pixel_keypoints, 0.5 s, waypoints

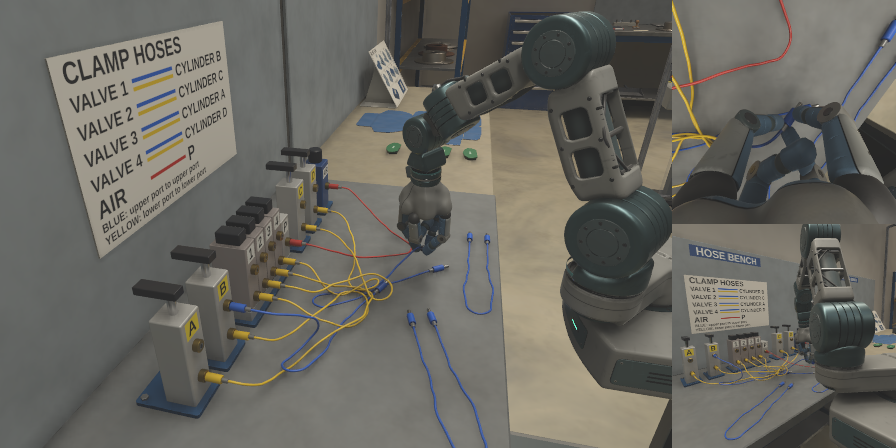R 187 48 1054, 6 85 53, 81 26 -52, 3, tips 0 -14 158, 29 0 160, 0 8 157, 23 0 99. Base. Camera 606, -1 -89 -46

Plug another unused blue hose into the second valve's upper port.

R578445486568518486575520492t500510495i497500499m500489493r500500500 B500500500
